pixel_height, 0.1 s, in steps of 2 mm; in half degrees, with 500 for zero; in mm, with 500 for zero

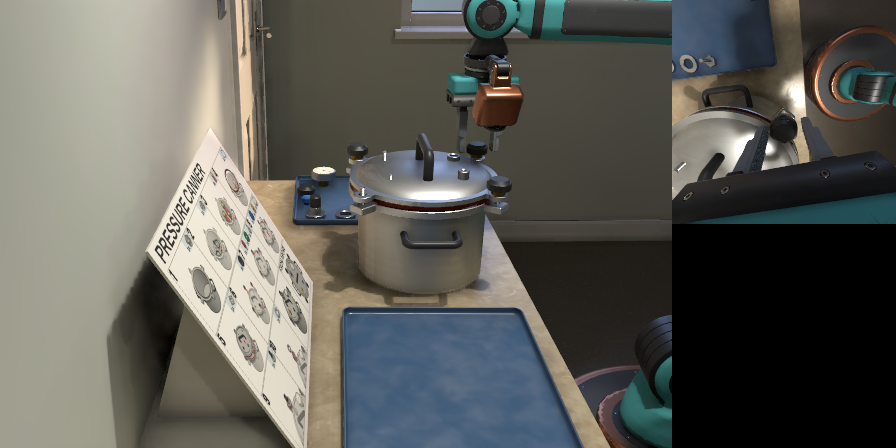R 245 389 1229, 0 100 0, 99 0 12, 47. Camera 1439, 0 40 92, 100 0 0

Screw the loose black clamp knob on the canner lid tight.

R477143525500500500460
